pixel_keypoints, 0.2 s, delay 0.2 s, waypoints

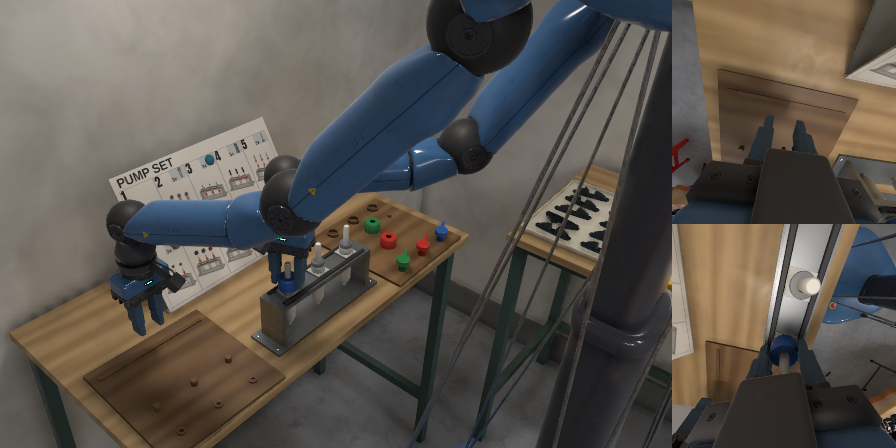R -92 103 1239, -2 83 56, 95 18 -23, 38. L -349 182 1197, -2 83 55, 66 -41 64, 30. Base. Camera 1710, 2 -83 -55

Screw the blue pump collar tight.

R451500501440573501464584498 L303568500324635500302654500 B500500500
